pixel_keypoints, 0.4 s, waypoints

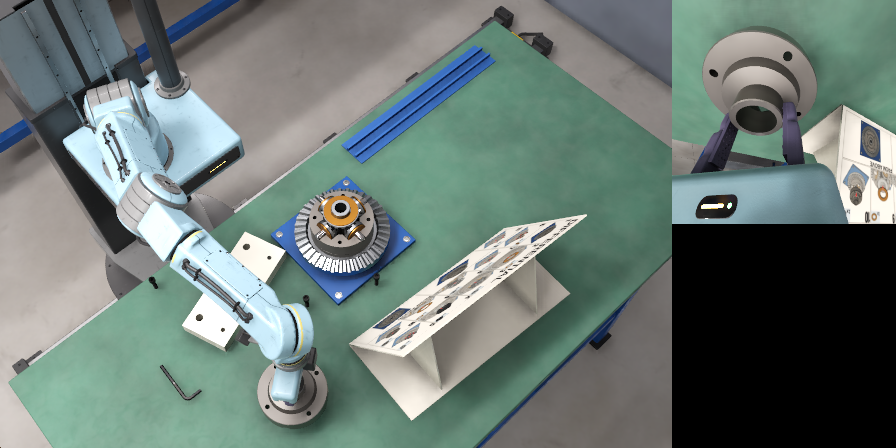R -74 269 1416, 5 50 87, 16 -86 48, 52. Base. Camera 1453, -4 -49 -87

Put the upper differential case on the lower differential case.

R453669492455730493462682491
